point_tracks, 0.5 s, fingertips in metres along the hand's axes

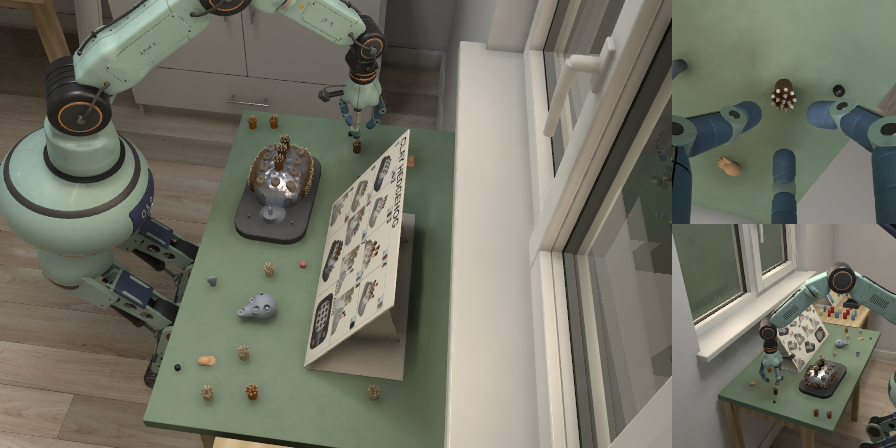R 56 -235 1635, -2 63 78, 21 -76 62, 37, tips 0 -27 146, 23 13 146, -23 13 146. Base. Camera 1210, 2 -63 -78
0: (360.8, 85.9, 1.542)
1: (355.8, 133.2, 1.618)
2: (360.4, 117.2, 1.653)
3 thumb: (0.000, -0.027, 0.146)
4 index: (0.023, 0.013, 0.146)
5 middle: (-0.023, 0.013, 0.146)
base: (0.000, 0.000, 0.000)

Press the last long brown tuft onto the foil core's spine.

0: (360.3, 89.8, 1.549)
1: (355.7, 136.6, 1.625)
2: (360.3, 120.6, 1.660)
3 thumb: (0.000, -0.026, 0.146)
4 index: (0.023, 0.014, 0.146)
